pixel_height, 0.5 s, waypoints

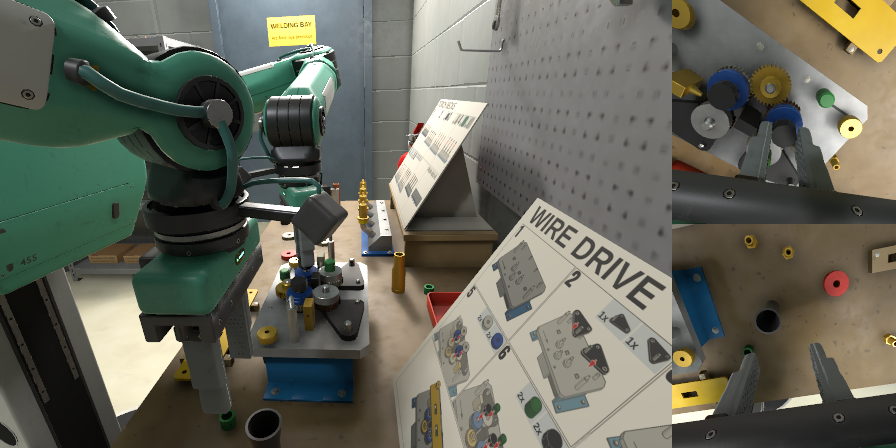R -99 216 231, 0 100 0, -7 0 -100, 48. L -60 244 508, 0 100 0, -33 0 94, 23. Base. Camera 379, -1 36 93, 100 4 0

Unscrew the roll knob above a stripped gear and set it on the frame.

L304252137500411499477 B500500500
